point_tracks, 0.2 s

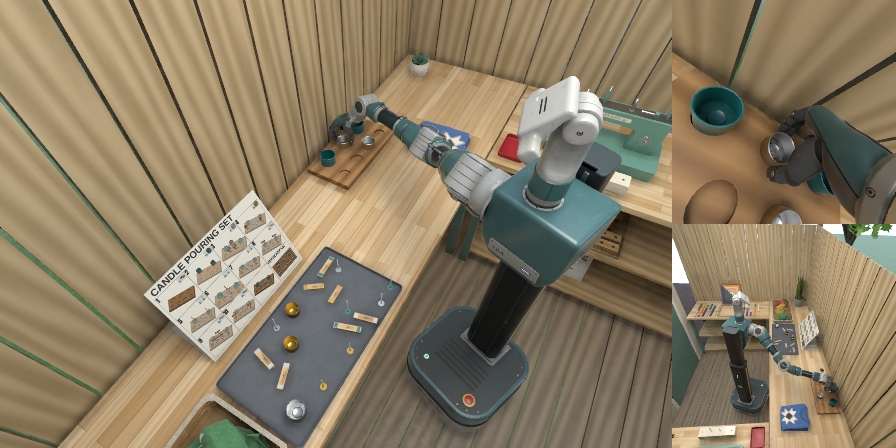R 27 -340 1691, 7 61 79, -84 -40 38, 60, tips 16 9 125, 24 84 126, 6 84 126, -10 42 58, -22 41 53. Base. Camera 1187, -6 -61 -79
0: (340.0, 114.6, 1.596)
1: (350.2, 142.0, 1.676)
2: (333.5, 135.6, 1.706)
3: (0.016, 0.009, 0.125)
4: (0.024, 0.084, 0.126)
5: (0.006, 0.084, 0.126)
6: (-0.010, 0.042, 0.058)
7: (-0.022, 0.041, 0.053)
base: (0.000, 0.000, 0.000)

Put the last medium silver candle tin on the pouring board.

0: (340.0, 114.6, 1.596)
1: (350.5, 142.0, 1.675)
2: (333.3, 135.5, 1.706)
3: (0.015, 0.008, 0.125)
4: (0.024, 0.085, 0.126)
5: (0.006, 0.086, 0.126)
6: (-0.010, 0.042, 0.062)
7: (-0.021, 0.040, 0.056)
